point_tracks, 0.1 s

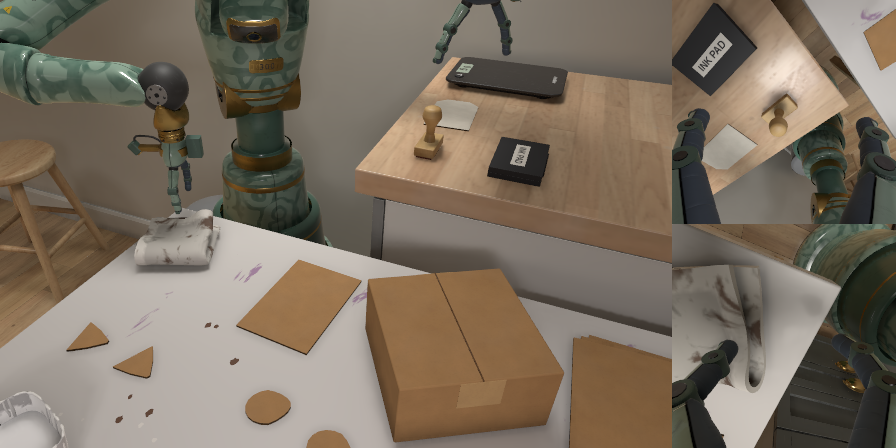R -236 -43 833, 0 84 55, 0 -55 84, 56, tips 0 -33 96, 0 34 97. L 170 -213 668, -1 83 56, -93 20 -31, 83, tips 0 50 96, 0 -49 97. Camera 477, 1 -83 -56
0: (168.8, 122.2, 0.767)
1: (175.9, 208.2, 0.801)
2: (187.4, 183.2, 0.865)
3: (0.000, -0.033, 0.096)
4: (0.000, 0.034, 0.097)
10: (488.9, -57.6, 0.601)
11: (436.3, 55.4, 0.652)
12: (507.5, 47.0, 0.684)
13: (0.000, 0.050, 0.096)
14: (0.000, -0.049, 0.097)

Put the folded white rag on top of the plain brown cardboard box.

0: (165.9, 114.6, 0.753)
1: (169.8, 204.2, 0.772)
2: (182.8, 184.4, 0.840)
4: (0.000, 0.033, 0.097)
10: (489.0, -57.5, 0.601)
11: (436.5, 55.5, 0.652)
12: (507.6, 47.1, 0.684)
